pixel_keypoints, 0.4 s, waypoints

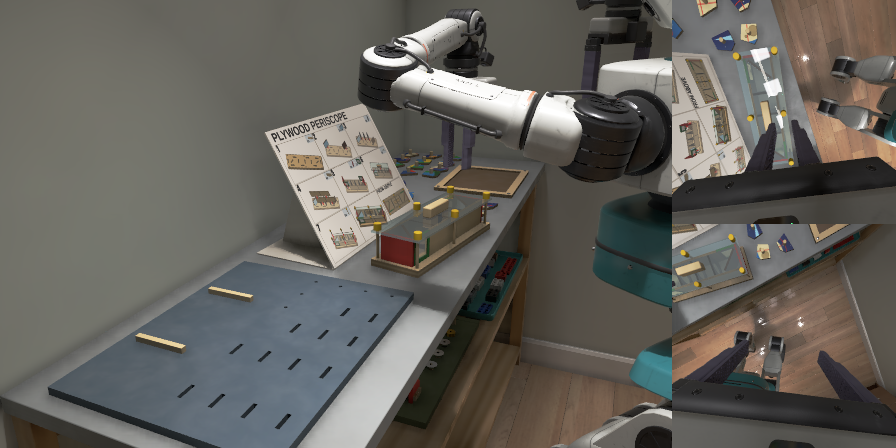R 557 -243 1204, 2 94 34, 88 -18 45, 128. L 244 -125 1195, 2 95 33, 80 18 -58, 29. Base. Camera 483, -2 -94 -34

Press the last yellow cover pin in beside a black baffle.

done
